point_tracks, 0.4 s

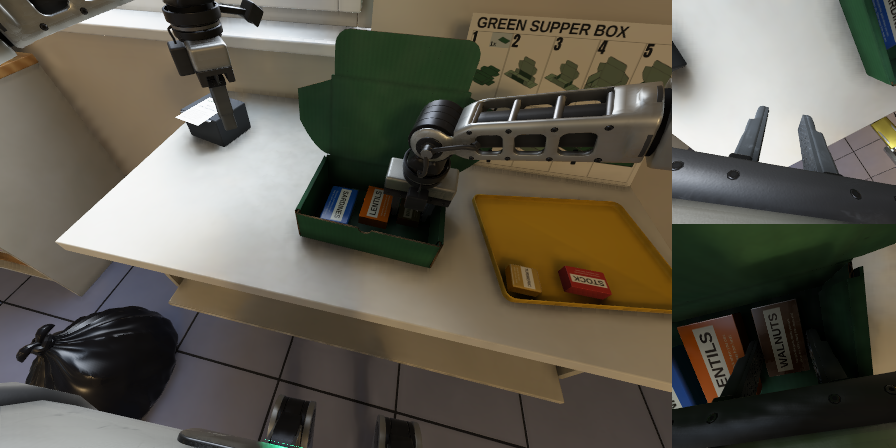R 147 -25 548, 6 47 88, 95 23 -19, 47. L -189 -186 471, 0 64 77, 46 68 -56, 34. Base. Camera 427, 0 -63 -77
0: (421.7, 172.5, 0.442)
1: (392.1, 206.6, 0.554)
2: (425.9, 214.0, 0.541)
10: (198.7, 33.0, 0.378)
11: (229.0, 122.3, 0.456)
12: (221.6, 107.8, 0.486)
base: (0.000, 0.000, 0.000)

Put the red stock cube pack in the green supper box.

0: (440.4, 130.3, 0.379)
1: (403.0, 178.7, 0.491)
2: (441.4, 186.7, 0.478)
10: (198.6, 32.8, 0.378)
11: (229.0, 122.2, 0.456)
12: (221.6, 107.7, 0.486)
